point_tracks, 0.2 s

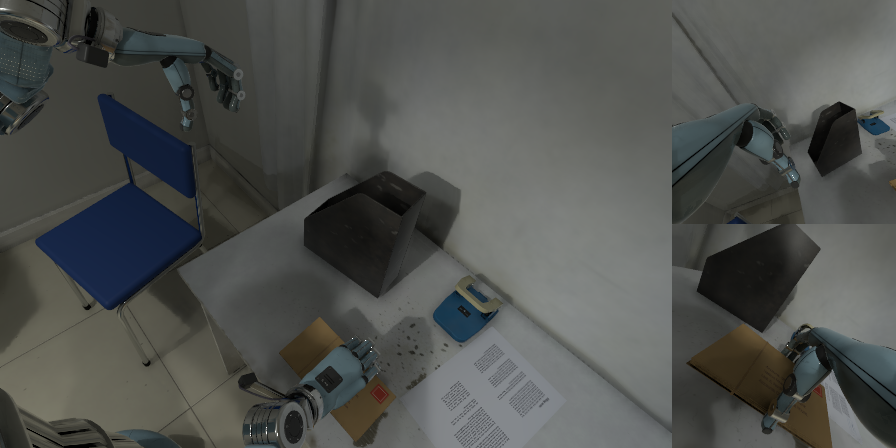R 6 294 790, -6 57 82, 71 -56 44, 108, tips 16 21 126, 25 148 128, 6 148 127, -12 148 122, -28 145 106. L -199 -179 627, 8 75 65, -68 52 -52, 66, tips 16 -45 128, 25 -128 127, 6 -128 127, -11 -129 122, -27 -131 106. Camera 875, 7 -65 -76
0: (342.1, 353.0, 0.692)
1: (314.2, 395.4, 0.762)
2: (359.8, 349.1, 0.818)
3: (0.016, 0.021, 0.126)
4: (0.025, 0.148, 0.128)
5: (0.006, 0.148, 0.127)
6: (-0.012, 0.148, 0.122)
7: (-0.028, 0.145, 0.106)
10: (183.9, 27.7, 0.549)
11: (184.8, 120.0, 0.605)
12: (231.0, 99.8, 0.650)
13: (0.016, -0.045, 0.128)
14: (0.025, -0.128, 0.127)
15: (0.006, -0.128, 0.127)
16: (-0.011, -0.129, 0.122)
17: (-0.027, -0.131, 0.106)

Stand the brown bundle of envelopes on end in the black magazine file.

0: (340.0, 352.5, 0.682)
1: (314.9, 389.1, 0.761)
2: (357.6, 347.9, 0.806)
3: (0.015, 0.028, 0.128)
4: (0.025, 0.143, 0.130)
5: (0.006, 0.140, 0.128)
6: (-0.011, 0.144, 0.123)
7: (-0.028, 0.146, 0.106)
10: (182.5, 46.0, 0.575)
11: (189.2, 134.6, 0.621)
12: (230.5, 115.4, 0.666)
13: (0.016, -0.049, 0.128)
14: (0.025, -0.127, 0.127)
15: (0.006, -0.127, 0.127)
17: (-0.027, -0.130, 0.106)
